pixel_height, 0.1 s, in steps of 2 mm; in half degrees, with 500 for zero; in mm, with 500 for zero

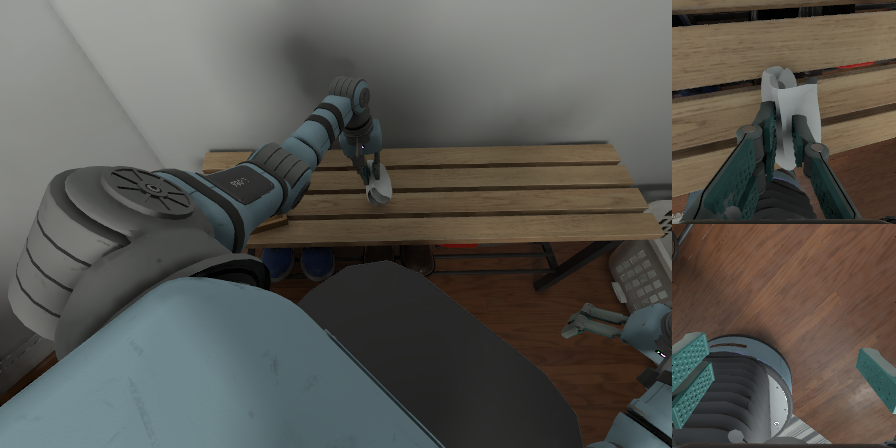R 444 588 89, 0 100 0, 72 0 -69, 120. L 80 638 512, 26 97 -2, 96 -26 -7, 13. Camera 1188, -1 86 50, 100 1 0

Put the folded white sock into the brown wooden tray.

R607354300500500500500 L361177269500501500496
